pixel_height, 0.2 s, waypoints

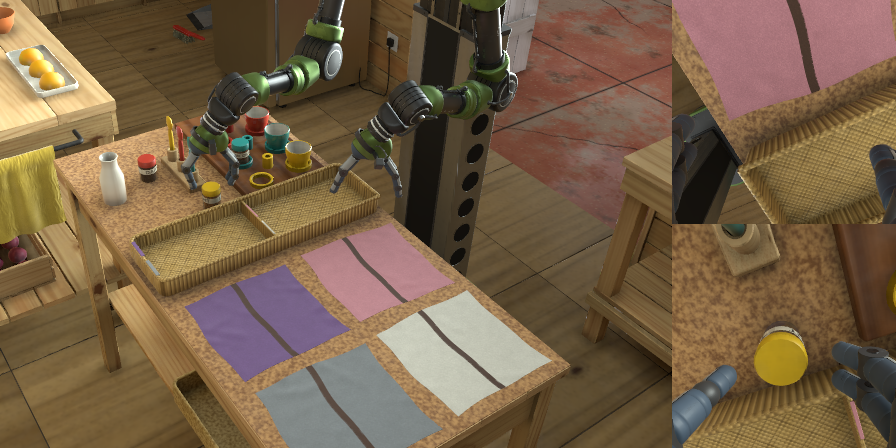R -261 1100 1569, 0 100 1, 94 0 34, 72, tips 0 -45 146, 12 44 147, -12 44 147. L 107 1057 1495, -5 100 -2, -100 -5 -8, 126, tips 0 75 145, 12 -74 147, -12 -74 147. Base. Camera 1183, 2 61 79, 100 -3 0

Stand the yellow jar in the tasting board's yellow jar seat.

R210187061499500500501t500500500i500500500m500501500 L365187125 B500500500
